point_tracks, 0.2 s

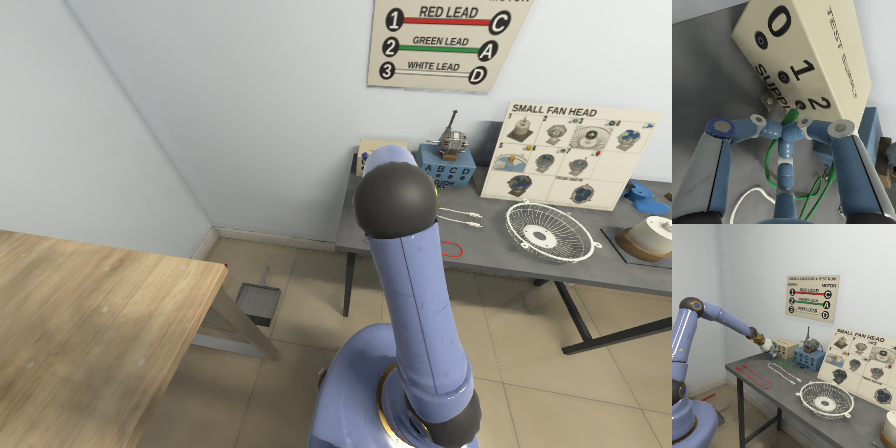R 181 -168 807, 16 -13 98, 92 -35 -20, 2, tips 0 -10 133, 5 2 131, -8 7 134. Base. Camera 1351, 0 -64 -76
0: (387.3, 173.3, 0.690)
1: (382.3, 177.4, 0.809)
2: (388.1, 175.1, 0.805)
3: (0.000, -0.010, 0.133)
4: (0.005, 0.002, 0.131)
5: (-0.008, 0.007, 0.134)
base: (0.000, 0.000, 0.000)

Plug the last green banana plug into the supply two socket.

0: (387.3, 172.6, 0.693)
1: (382.6, 176.6, 0.812)
2: (387.9, 174.5, 0.808)
3: (0.000, -0.007, 0.131)
4: (0.004, 0.003, 0.131)
5: (-0.003, 0.002, 0.130)
